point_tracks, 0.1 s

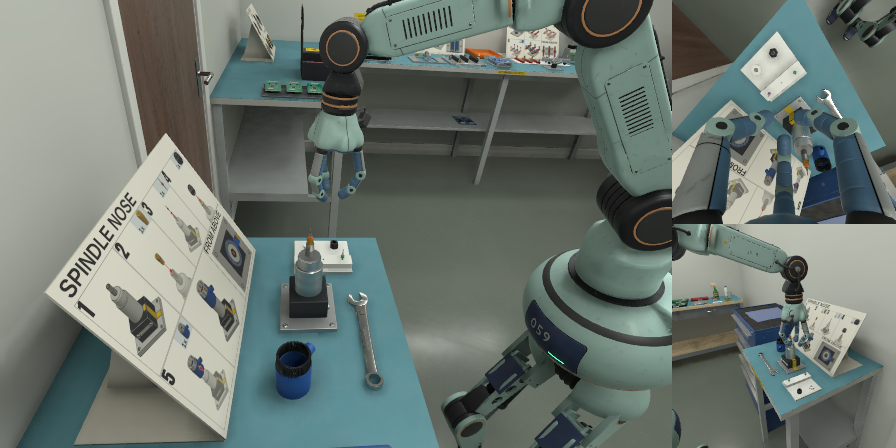R -10 -63 766, -10 84 53, 42 52 -74, 28, tips 0 -22 146, 19 11 146, -19 11 146. Camera 553, 7 -84 -54
0: (336.0, 126.5, 0.702)
1: (324.2, 183.2, 0.784)
2: (334.9, 195.1, 0.748)
3: (0.000, -0.022, 0.146)
4: (0.019, 0.011, 0.146)
5: (-0.019, 0.011, 0.146)

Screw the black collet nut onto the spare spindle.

0: (339.1, 131.3, 0.748)
1: (327.6, 184.7, 0.829)
2: (340.8, 195.4, 0.796)
3: (0.000, -0.023, 0.146)
4: (0.020, 0.011, 0.146)
